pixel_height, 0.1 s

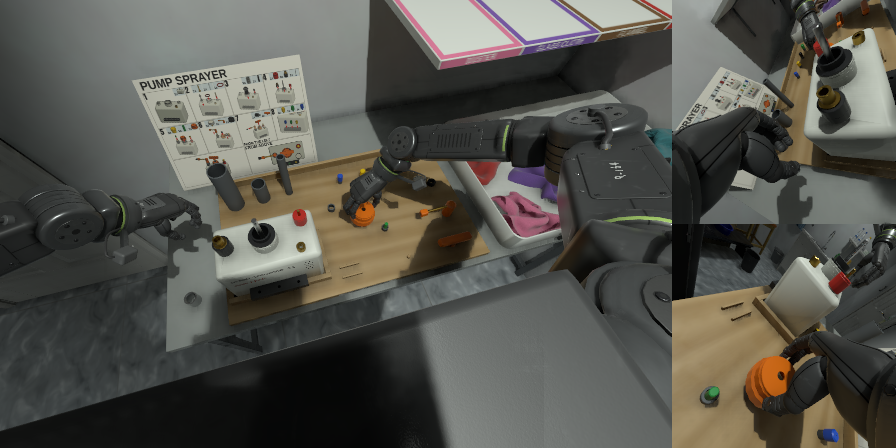R 72 605 375, 0 100 0, -90 0 -43, 51, tips 12 8 105, 20 71 105, 5 71 105, -9 34 51, -18 34 46. L -302 492 256, 0 100 0, -57 0 -82, 21, tips 12 -23 105, 20 -56 105, 5 -56 105, -8 -34 55, -18 -33 50. Base. Head -15 61. Camera 683, 0 88 48, 100 0 0

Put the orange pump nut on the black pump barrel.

R362208080500499500485t501519498i499489499m500492499r500500499l500500498 L186228191500500500501t500500500i500500500m500500500r500500500l500500500 B500500500
